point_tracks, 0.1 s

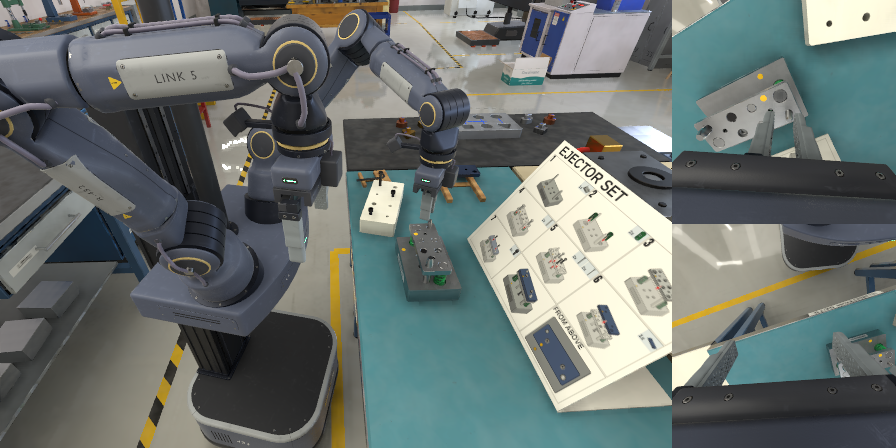R -37 1 500, 2 79 62, 22 -61 76, 110. L 201 -29 771, 3 79 62, 49 -55 68, 21. Base. Camera 589, -2 -79 -62
0: (302.8, 146.6, 0.426)
1: (295.2, 254.7, 0.451)
2: (320.9, 198.7, 0.550)
10: (434.5, 160.7, 0.697)
11: (429.3, 204.8, 0.785)
12: (423.4, 214.6, 0.757)
base: (0.000, 0.000, 0.000)

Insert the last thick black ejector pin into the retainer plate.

0: (302.8, 145.9, 0.427)
1: (295.3, 254.0, 0.451)
2: (321.0, 198.2, 0.551)
10: (421.2, 147.8, 0.742)
11: (418.0, 190.2, 0.832)
12: (411.1, 200.5, 0.799)
